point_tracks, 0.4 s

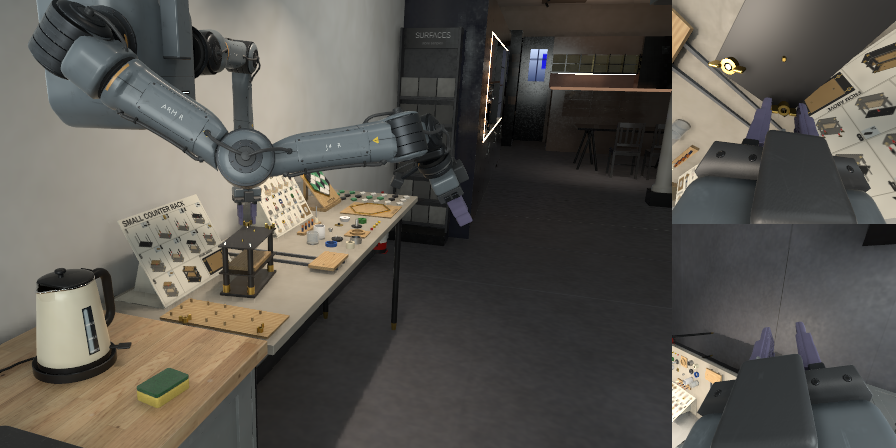R 266 -23 1145, 50 71 50, 2 56 -83, 33. L -317 -12 1929, -2 96 27, -93 8 -36, 35. Base. Camera 690, 2 -96 -26
0: (437.9, 168.9, 1.086)
1: (458.2, 205.2, 1.168)
2: (463.5, 219.1, 1.123)
10: (245.4, 186.7, 1.897)
11: (238.5, 220.3, 1.919)
12: (253.7, 219.1, 1.939)
base: (0.000, 0.000, 0.000)

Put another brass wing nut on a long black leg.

0: (438.0, 168.8, 1.086)
1: (458.4, 205.2, 1.167)
2: (463.6, 219.0, 1.123)
10: (245.8, 186.9, 1.894)
11: (236.7, 220.7, 1.914)
12: (256.1, 219.2, 1.939)
